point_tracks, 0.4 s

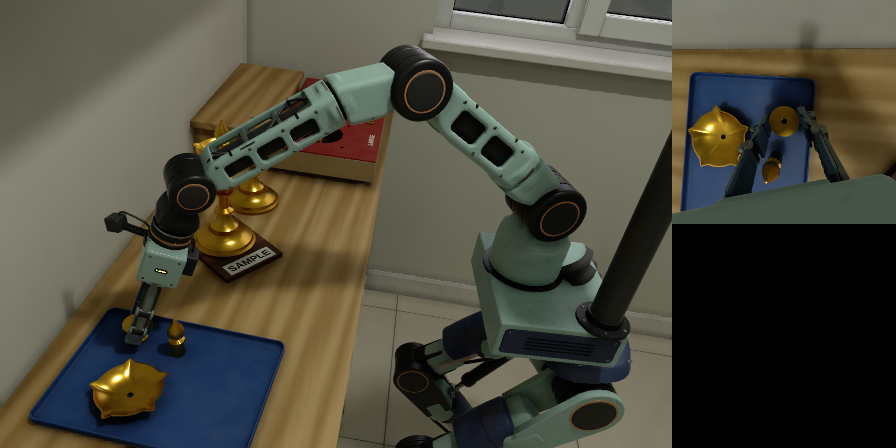R -326 159 947, -42 77 48, -14 -57 81, 46. Base. Camera 739, 9 -82 -57
0: (157.5, 265.7, 0.890)
1: (134.7, 334.1, 0.921)
2: (140.1, 305.5, 0.974)
base: (0.000, 0.000, 0.000)

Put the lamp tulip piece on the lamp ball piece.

0: (157.3, 264.4, 0.889)
1: (135.0, 330.6, 0.923)
2: (139.6, 306.4, 0.969)
